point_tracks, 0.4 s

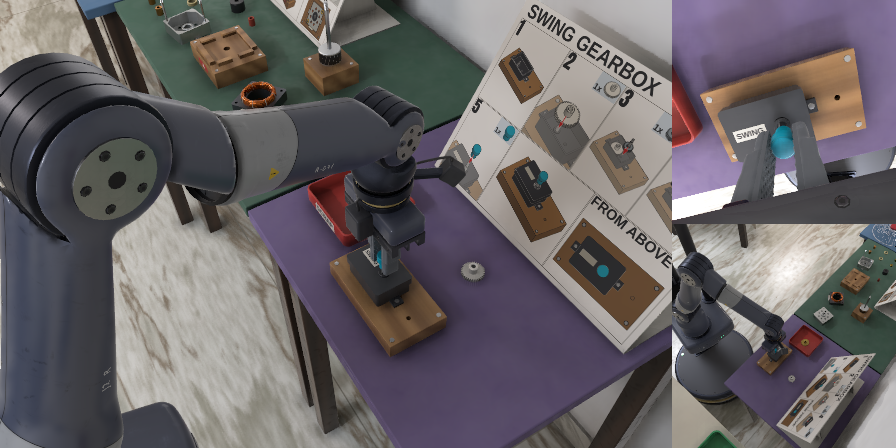R 63 45 826, 7 66 75, 49 64 -60, 18. Camera 1564, -7 -66 -75
0: (382.3, 194.1, 0.736)
1: (375.6, 247.7, 0.837)
2: (390.8, 266.8, 0.815)

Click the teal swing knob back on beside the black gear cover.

0: (382.5, 196.4, 0.738)
1: (379.2, 253.9, 0.835)
2: (387.4, 264.2, 0.822)
